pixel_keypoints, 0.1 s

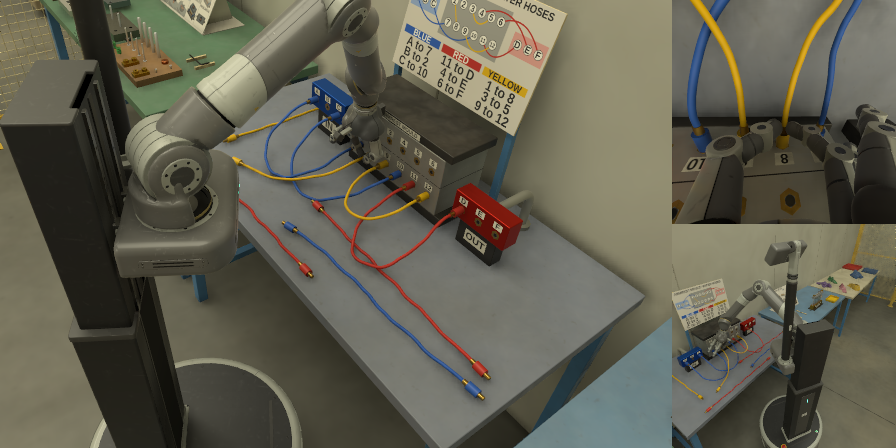R 78 -194 1618, 2 57 82, -61 -64 46, 3, tips 0 -14 175, 30 101 174, 0 12 176, -30 98 176. Base. Camera 1026, 5 -74 -67

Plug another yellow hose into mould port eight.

R526348499528397500524392498t500510494i500510493m500483492r500512493 B500500500
